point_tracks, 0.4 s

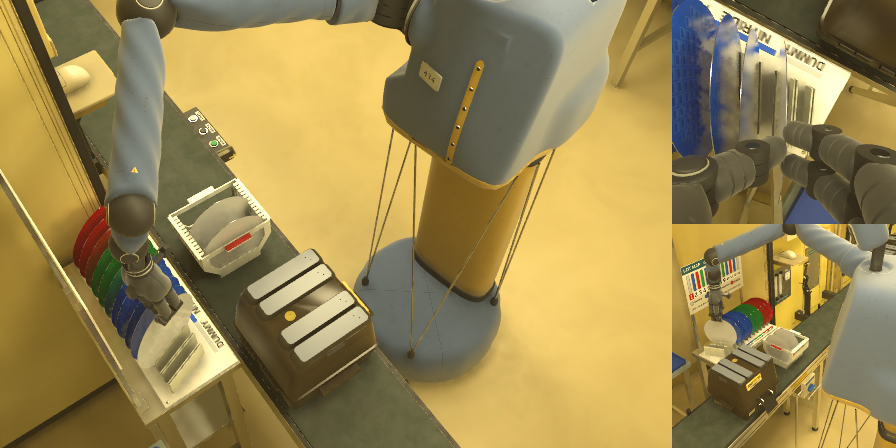R -394 192 1652, 3 58 81, 85 41 -33, 0, tips 0 -9 176, 15 8 177, -15 8 177. Base. Camera 1811, 2 -55 -84
0: (145.6, 281.2, 1.555)
1: (155.0, 307.0, 1.655)
2: (162.0, 311.0, 1.649)
3: (0.000, -0.009, 0.176)
4: (0.015, 0.008, 0.177)
5: (-0.015, 0.008, 0.177)
base: (0.000, 0.000, 0.000)

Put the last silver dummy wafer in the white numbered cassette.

0: (143.7, 276.9, 1.541)
1: (153.6, 303.3, 1.642)
2: (160.6, 307.3, 1.635)
3: (0.000, 0.006, 0.168)
4: (0.015, -0.003, 0.172)
5: (-0.015, -0.004, 0.172)
